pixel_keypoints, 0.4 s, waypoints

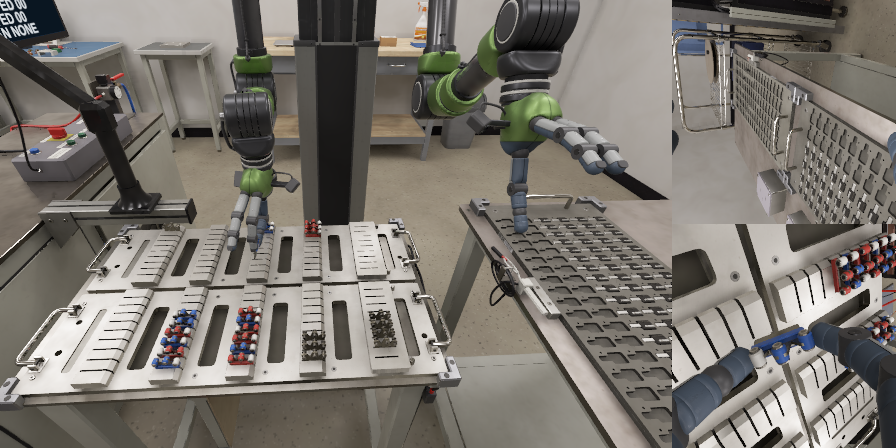R -164 31 637, -9 100 4, -10 3 -99, 59, tips 0 -27 146, 12 25 150, -12 74 147. L 268 -33 395, 5 91 -42, -5 42 91, 126, tips 0 75 145, 12 -74 147, -12 -74 147. Base. Camera 512, 2 -80 -61

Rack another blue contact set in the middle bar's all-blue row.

R434416527436498543405497597t500502500i500496499m500500500 L687346500i500500500m500500500 B500500500
